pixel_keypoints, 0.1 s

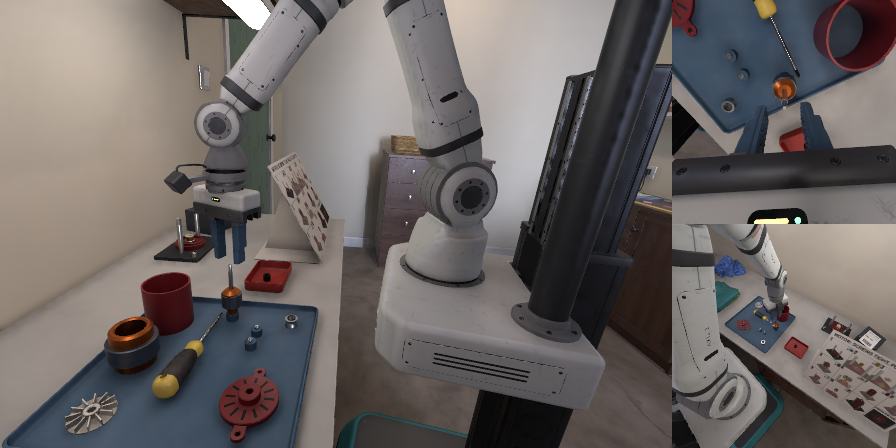R -194 54 568, -6 95 32, -90 -19 39, 34. Base. Camera 1164, 6 -95 -31

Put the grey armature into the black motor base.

R391465513405565512383554512
